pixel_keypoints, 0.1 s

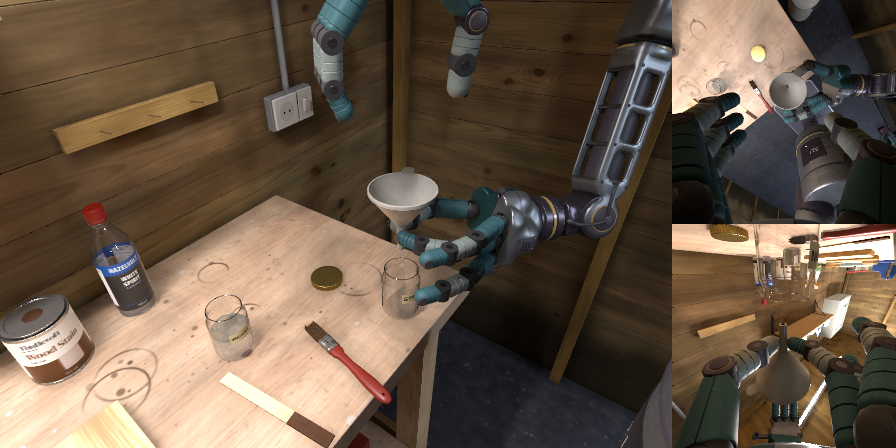R 125 13 717, -99 9 -13, 16 55 -82, 12, tips 0 -23 231, 37 124 232, 0 17 234, -37 124 232. L 87 -192 569, 7 82 56, 98 -15 10, 144, tips 0 88 232, 37 -85 234, 0 -85 234, -37 -85 234. Camera 604, -7 -82 -56

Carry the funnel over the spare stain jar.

R635508502570513496574523509t500511495i500500500m500485494r500501500 L563148500619283500501304499t500500500i500500500m500500500r500500500
